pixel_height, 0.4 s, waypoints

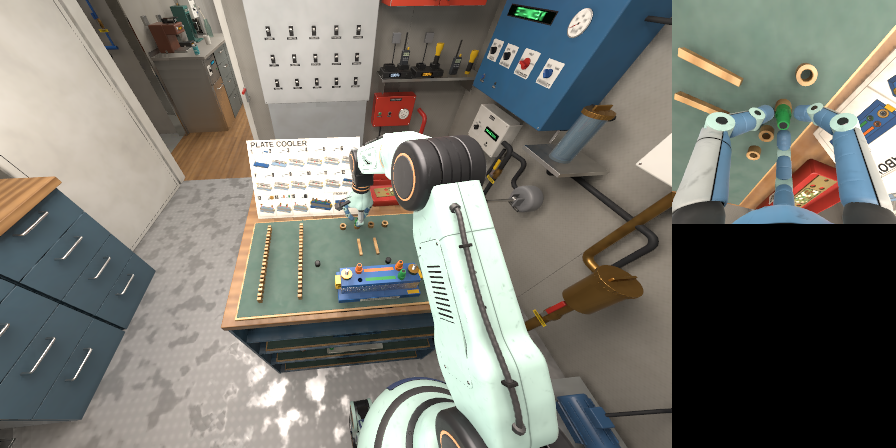R 81 623 572, 0 100 0, -9 0 100, 28, tips 0 -22 146, 19 11 146, -19 11 146. Base. Head -5 49. Camera 680, 0 75 66, 100 0 0

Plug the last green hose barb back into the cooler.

R357219054500500500501t500500500i500500500m500500500 B500500500
